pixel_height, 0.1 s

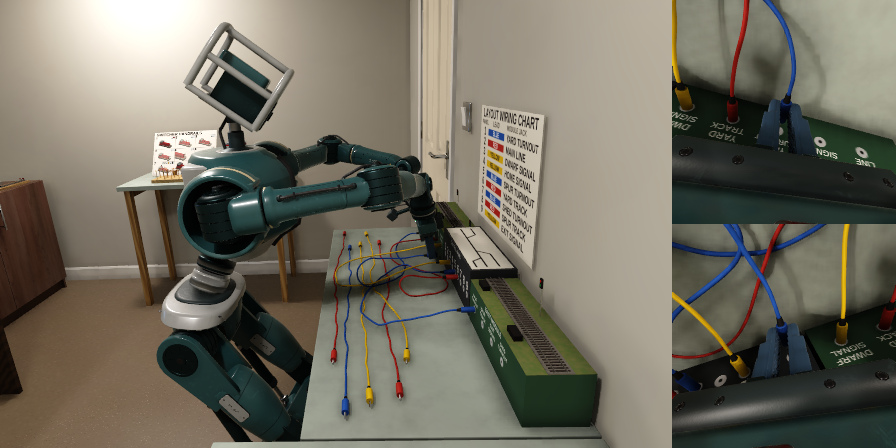R 242 461 1168, 21 96 16, 5 -17 98, 11. L 252 457 1354, 20 97 -10, 4 9 99, 11. Base. Camera 508, -2 30 95, 100 5 0

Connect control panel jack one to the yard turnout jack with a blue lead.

R433251048500500500489 L423229051500500500489
